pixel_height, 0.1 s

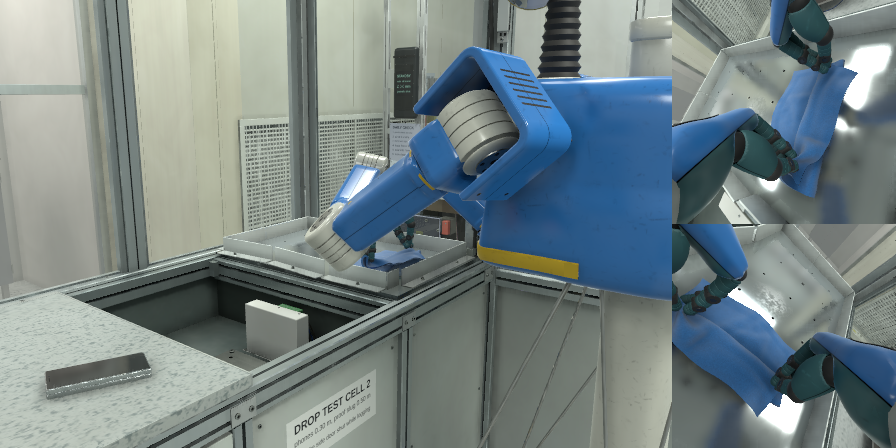R 185 380 1483, 23 95 -21, -70 31 64, 0, tips 13 45 122, 21 46 124, 3 46 125. L 78 380 1363, 10 95 -29, 31 -31 -90, 0, tips 15 -36 125, 21 -50 125, 7 -50 125. Base. Camera 418, 0 21 98, 100 1 0

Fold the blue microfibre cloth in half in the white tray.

R407245033t507526486i497481490m502490494 L369258032500500500500t505464482i498523488m498511493 B500500500
